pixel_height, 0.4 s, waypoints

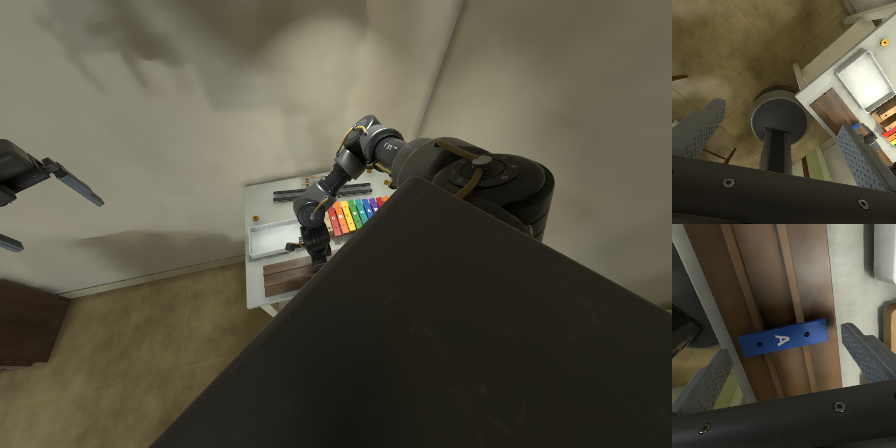R -62 768 321, -1 100 0, -24 0 97, 107. L -473 314 209, 0 100 0, 66 0 75, 110. Base. Head -49 57. Camera 817, 0 84 54, 100 0 0

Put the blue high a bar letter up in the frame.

R319266023501500499500 L054219503 B500500500 E501500
